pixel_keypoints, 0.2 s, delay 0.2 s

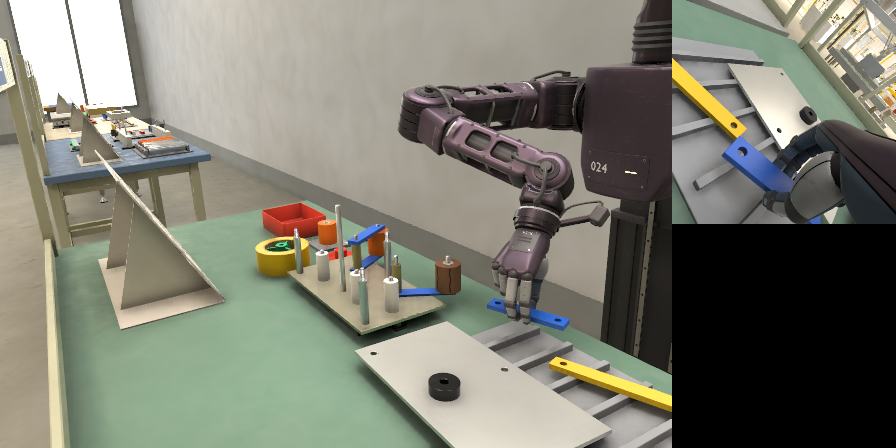R 277 126 793, 7 95 30, -67 26 -70, 19, tips 13 24 104, 20 55 106, 5 55 105, -8 35 47, -18 35 43. Base. Camera 445, -7 -95 -30

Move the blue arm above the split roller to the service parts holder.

R696550504697659497689668512t502521492i498488496m500489496r499500499l500500500 B500500500
